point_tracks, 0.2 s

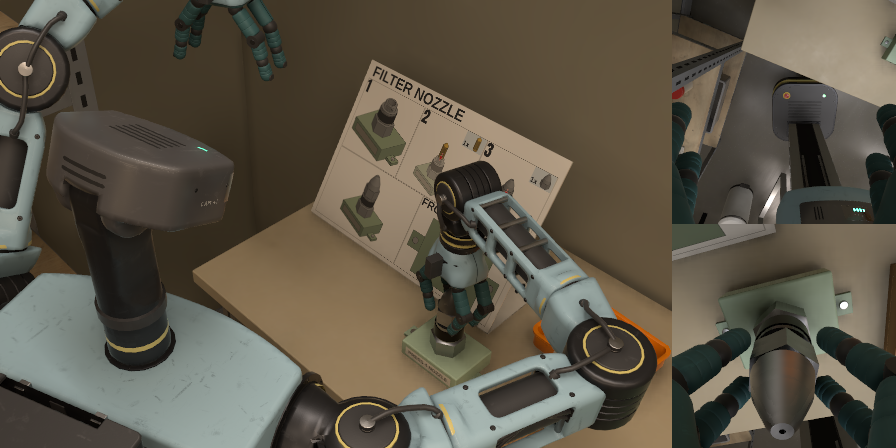R 170 126 1233, 0 77 64, 50 56 -66, 40, tips 18 -28 131, 19 28 131, -19 28 131, -19 -28 131. L -142 -226 1118, 0 77 64, 90 28 -33, 112, tips 19 66 131, 19 -66 131, -19 -66 131, -19 66 131. Base. Camera 992, 0 -77 -64
0: (459.0, 247.8, 1.156)
1: (438.9, 296.7, 1.253)
2: (463.3, 322.4, 1.212)
3: (0.018, -0.028, 0.131)
4: (0.019, 0.028, 0.131)
5: (-0.019, 0.028, 0.131)
6: (-0.019, -0.028, 0.131)
10: (220.8, -34.0, 1.041)
11: (272.0, 63.7, 1.096)
12: (186.3, 42.9, 1.139)
13: (0.019, 0.066, 0.131)
14: (0.019, -0.066, 0.131)
15: (-0.019, -0.066, 0.131)
16: (-0.019, 0.066, 0.131)
base: (0.000, 0.000, 0.000)

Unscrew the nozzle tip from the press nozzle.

0: (459.1, 248.4, 1.156)
1: (450.5, 295.4, 1.256)
2: (451.2, 324.7, 1.210)
3: (0.018, -0.029, 0.131)
4: (0.019, 0.029, 0.131)
6: (-0.019, -0.029, 0.131)
10: (221.1, -34.0, 1.041)
11: (272.1, 63.7, 1.096)
12: (186.5, 42.9, 1.139)
